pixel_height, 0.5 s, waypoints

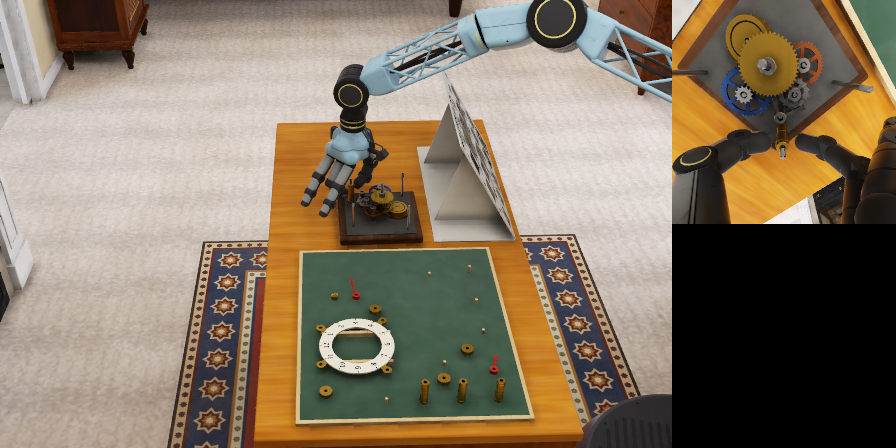R 25 1141 1627, -2 100 -2, -69 -3 -72, 27, tips 0 -27 158, 30 125 157, 0 24 160, -30 124 157. Camera 1205, -1 61 79, 100 1 0

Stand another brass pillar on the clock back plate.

R350168126500500500501t500500500i500499501m500500500r500500500
